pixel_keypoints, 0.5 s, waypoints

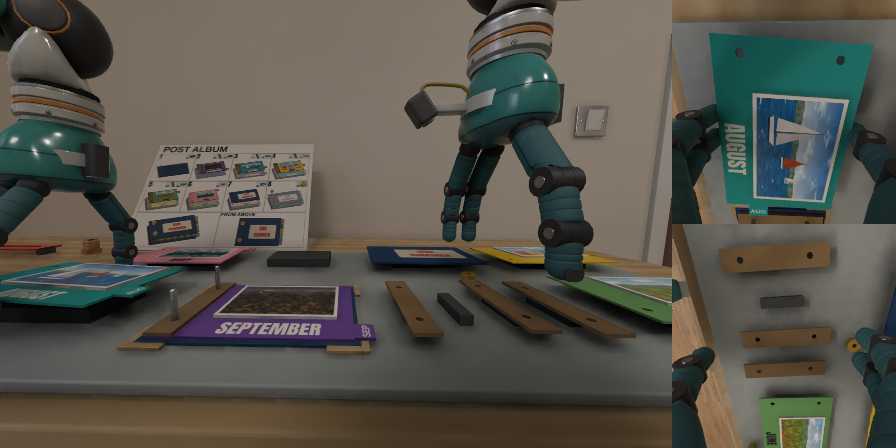R 147 13 222, 0 99 10, 3 -10 99, 123, tips 0 -71 146, 12 69 147, -12 69 146. L -274 53 244, -6 100 6, 8 -6 99, 105, tips 0 62 146, 12 -60 147, -12 -60 147. Base. Head 1 6. Camera 117, 0 -99 -10

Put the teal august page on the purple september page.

R665318499t500500500i500500500m500501500 L294331395336521391219548400t500491501i500507501m500506501 B500500500 E501500
